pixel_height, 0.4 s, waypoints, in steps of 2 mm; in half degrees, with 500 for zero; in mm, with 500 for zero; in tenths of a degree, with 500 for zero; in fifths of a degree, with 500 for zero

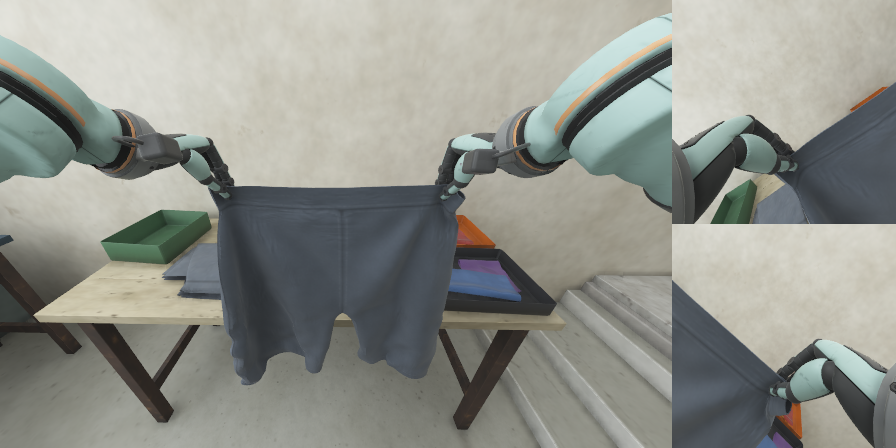R 164 117 327, -9 90 42, -3 -43 90, 0, tips 13 32 105, 17 42 105, 2 38 105. L -168 116 327, 26 88 40, 1 41 -91, 0, tips 12 -34 106, 18 -43 106, 3 -43 106. Base. Head 0 18. Camera 1353, 0 47 88, 100 0 0

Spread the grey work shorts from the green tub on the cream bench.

R443189619t502522491i499485493m502493496 L225188619500500500500t503476489i498517492m501508495 B500500500 E500500
